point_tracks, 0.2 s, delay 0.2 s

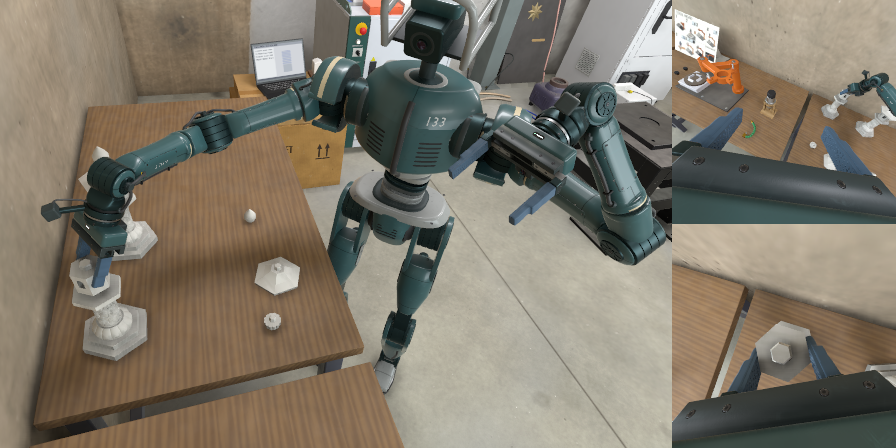R -488 94 854, -38 86 34, -74 -51 43, 57. L 222 -48 641, -76 65 -6, -56 -61 57, 110. Base. Camera 1770, 10 -72 -69
0: (100.8, 218.5, 0.813)
1: (98.7, 281.6, 0.837)
2: (79.4, 260.0, 0.871)
10: (543.3, 139.4, 0.648)
11: (453.0, 167.2, 0.678)
12: (519.2, 216.7, 0.604)
base: (0.000, 0.000, 0.000)

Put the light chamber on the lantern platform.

0: (101.4, 219.6, 0.815)
1: (97.8, 281.1, 0.841)
2: (81.1, 262.3, 0.871)
10: (543.5, 139.3, 0.648)
11: (453.2, 167.1, 0.678)
12: (519.3, 216.5, 0.604)
